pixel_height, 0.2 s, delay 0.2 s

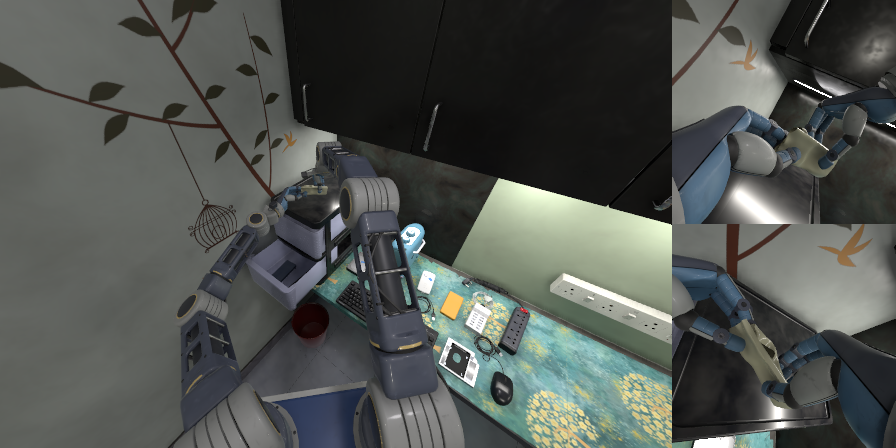R -70 479 773, 0 100 0, -35 0 94, 12, tips 13 26 104, 17 51 105, 4 51 105, -10 47 102. L -123 485 753, 96 1 27, 25 29 -92, 0, tips 14 -38 102, 17 -50 106, 3 -47 104, -11 -43 102. Camera 999, 0 65 76, 100 0 0

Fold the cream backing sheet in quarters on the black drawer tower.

R318188520500500500521t500489500i500512500m500512500r500515500 L304192514501500500500t501487494i499513495m500503499r500500500
